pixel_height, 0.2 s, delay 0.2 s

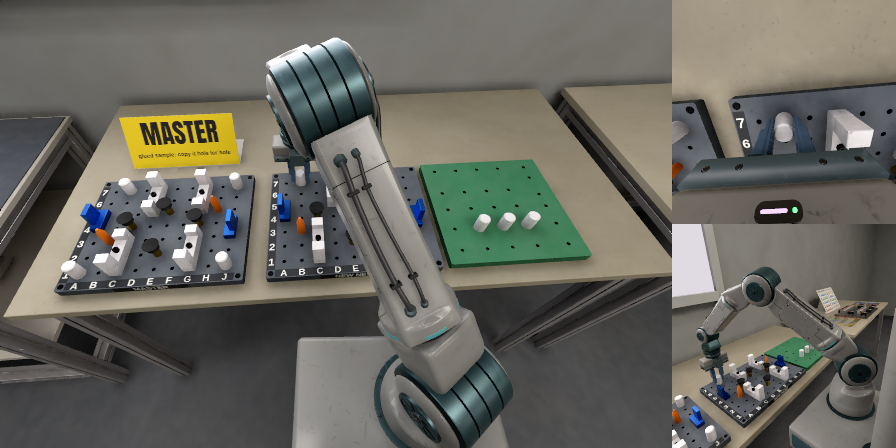R -95 601 586, -1 100 1, 100 1 7, 25. Base. Head -1 54. Camera 647, 0 81 58, 100 0 0

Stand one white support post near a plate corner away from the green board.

R299176044500500500510 B500500500 E499500
